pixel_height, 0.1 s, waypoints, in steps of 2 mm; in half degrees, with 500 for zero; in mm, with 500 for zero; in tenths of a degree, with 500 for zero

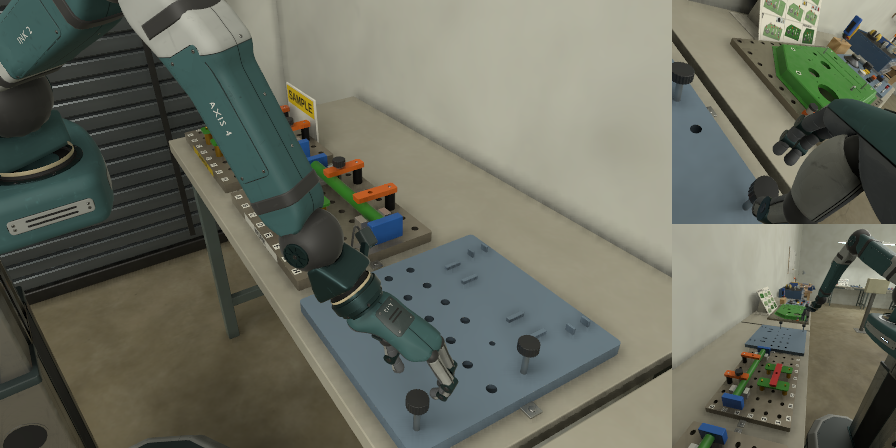R 75 552 481, 13 98 11, 78 -3 -63, 46, tips 15 17 124, 24 77 125, 6 77 125. Base. Camera 1529, -3 54 84, 100 6 0

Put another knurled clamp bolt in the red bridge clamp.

R416380485490482510501t500499500i501501500m500502500 B500500500
